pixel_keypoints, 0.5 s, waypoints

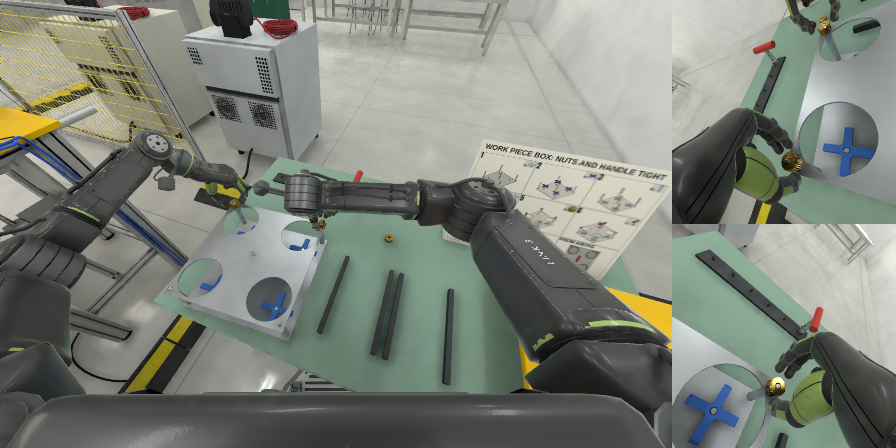R -44 -11 614, -1 62 78, 29 -75 60, 31, tips 14 23 124, 24 70 126, 6 70 126, -10 40 64, -22 39 57. L -306 -69 667, 1 61 79, -92 32 -23, 32, tips 16 -23 124, 23 -70 126, 7 -70 125, -10 -40 64, -21 -38 57. Base. Head 0 52. Camera 591, 0 -62 -79

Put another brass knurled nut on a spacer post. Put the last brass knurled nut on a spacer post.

R502421412499487428502468424t501500500i500500500m500501500r500500502l501500502 L374397447384454456400447454t500500500i500500500m500500500r500500502l500499502 B500500500
